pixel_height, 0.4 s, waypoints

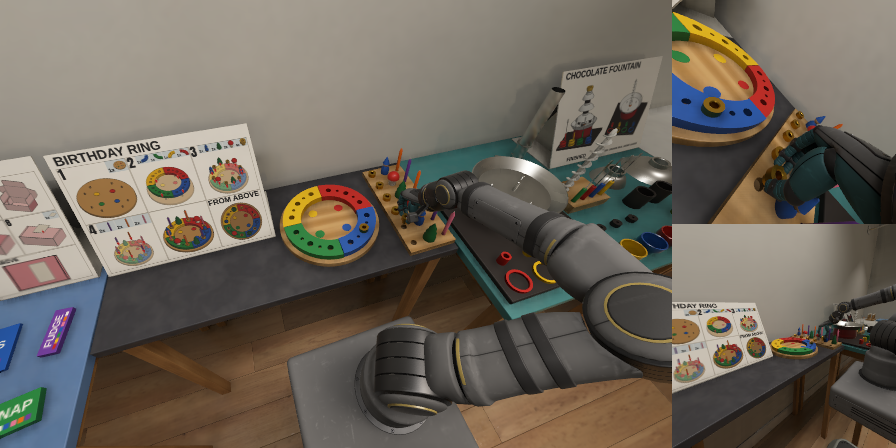R 188 552 478, 0 100 0, -32 0 95, 17, tips 13 23 104, 18 52 105, 3 53 106. Base. Camera 617, 0 78 63, 100 0 0

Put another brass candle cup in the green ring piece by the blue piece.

R386217084500482500485t501510497i500495499m500495498 B500500500
